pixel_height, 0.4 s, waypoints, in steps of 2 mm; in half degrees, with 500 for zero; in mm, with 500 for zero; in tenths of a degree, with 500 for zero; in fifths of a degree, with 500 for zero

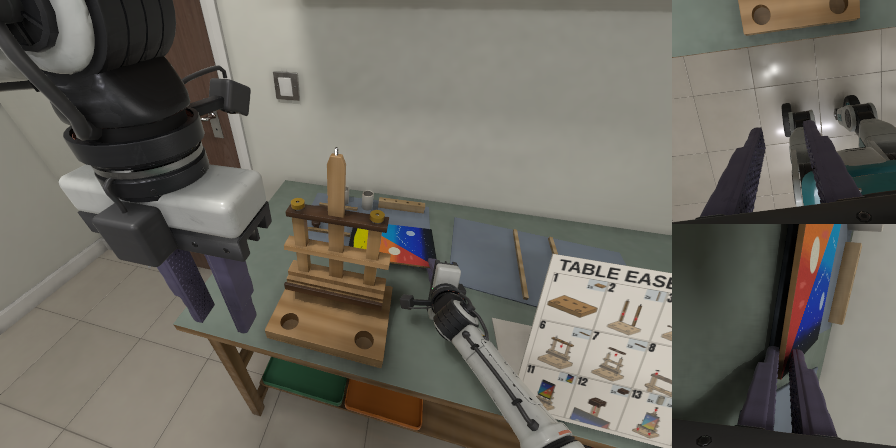R 266 577 508, 17 42 89, 7 -91 41, 12. L -120 259 164, 0 100 0, 97 0 -24, 40. Base. Head 15 40. Camera 1380, 0 64 77, 100 0 0

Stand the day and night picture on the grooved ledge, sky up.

R434256417500500500490 B500500500 E500500
